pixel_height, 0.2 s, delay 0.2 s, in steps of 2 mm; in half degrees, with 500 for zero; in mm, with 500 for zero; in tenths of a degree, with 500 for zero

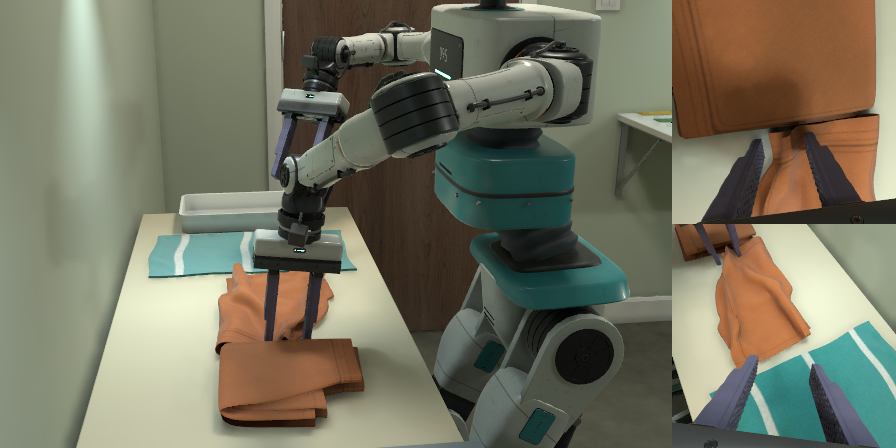R -81 403 1575, -27 82 -51, -89 0 46, 59. L -74 568 1205, -12 99 -1, -98 -12 -13, 47. Base. Camera 1344, 0 30 95, 100 0 0

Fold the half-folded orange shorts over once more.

R292173470 L285338387500500501482 B500500500
